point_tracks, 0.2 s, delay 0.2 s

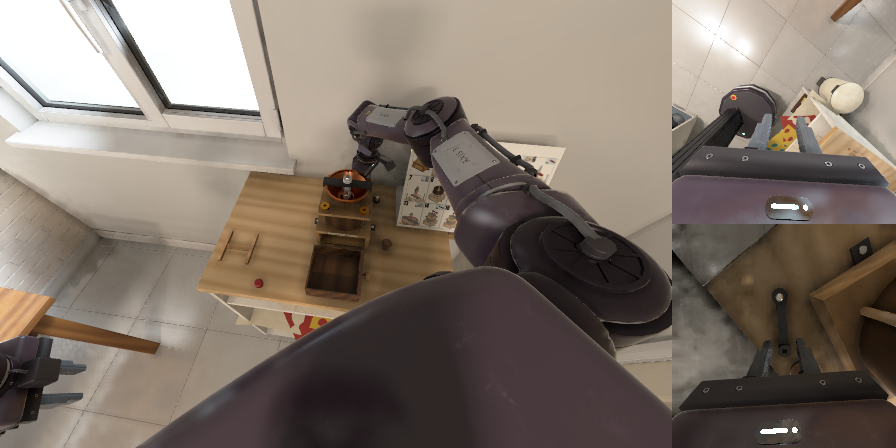R 100 -144 896, 0 56 83, -57 68 -46, 34. L -453 275 419, -1 55 83, -39 -77 51, 35. Base. Head -33 56. Camera 714, 0 -56 -83
0: (365.7, 158.4, 0.797)
1: (366.0, 179.3, 0.909)
2: (358.3, 188.3, 0.884)
10: (-10.6, 382.3, 0.319)
11: (74.0, 365.8, 0.433)
12: (68.9, 400.9, 0.405)
base: (0.000, 0.000, 0.000)
head: (-0.572, 0.977)

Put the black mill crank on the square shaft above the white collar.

0: (364.5, 165.6, 0.824)
1: (364.9, 185.0, 0.936)
2: (357.4, 193.8, 0.912)
10: (-10.4, 381.9, 0.319)
11: (74.2, 365.6, 0.433)
12: (69.0, 400.6, 0.405)
